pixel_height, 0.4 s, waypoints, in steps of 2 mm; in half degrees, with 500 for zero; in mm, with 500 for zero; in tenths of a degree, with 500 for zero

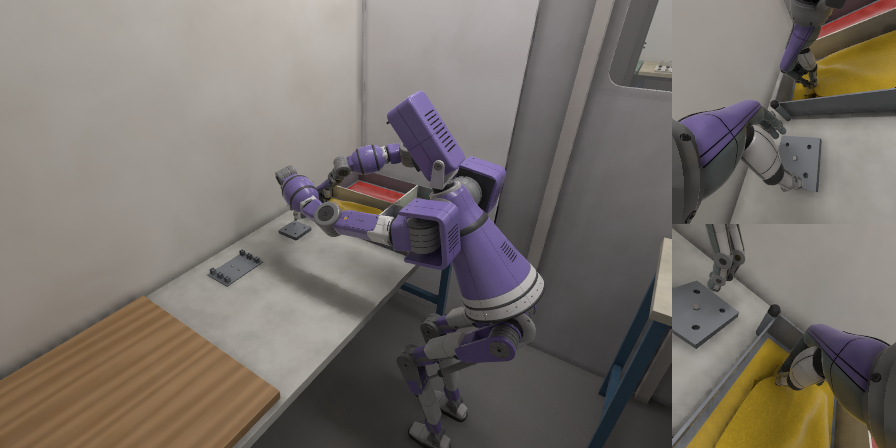R -68 909 1635, 9 99 -6, -83 11 55, 0, tips 15 41 125, 17 51 126, 6 45 63, -11 43 56. L -182 856 1490, 0 99 -10, -1 -10 -99, 70, tips 15 -4 125, 21 -89 125, 4 -89 125, -13 -90 122. Base. Camera 1760, -1 52 85, 100 2 0

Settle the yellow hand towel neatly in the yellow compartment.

R324207420500500500501t502517494i503484494m500500500r500500500 L296212452500500500501t500500500i500500500m500500500r500500500 B500500500
